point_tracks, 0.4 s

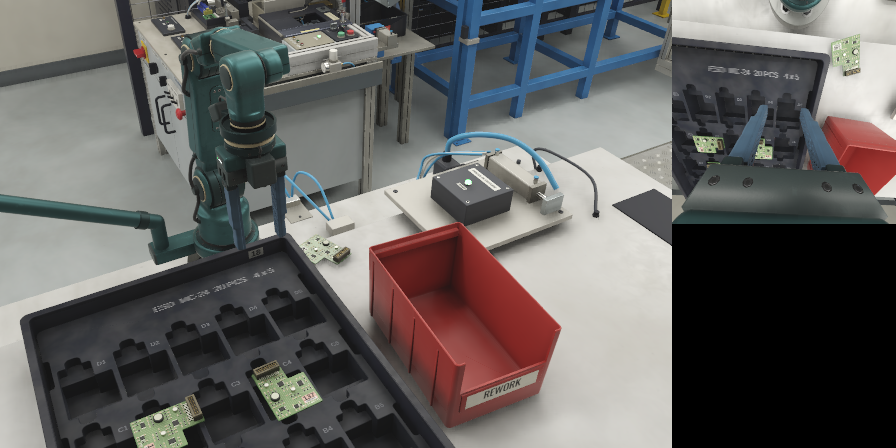R -104 13 908, 2 81 59, 88 -29 37, 48. Camera 712, 0 -79 -61
0: (250.7, 156.1, 0.837)
1: (235.7, 239.8, 0.895)
2: (281.6, 225.0, 0.920)

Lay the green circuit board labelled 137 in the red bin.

0: (240.8, 205.1, 0.786)
1: (232.3, 300.1, 0.826)
2: (281.5, 281.8, 0.853)
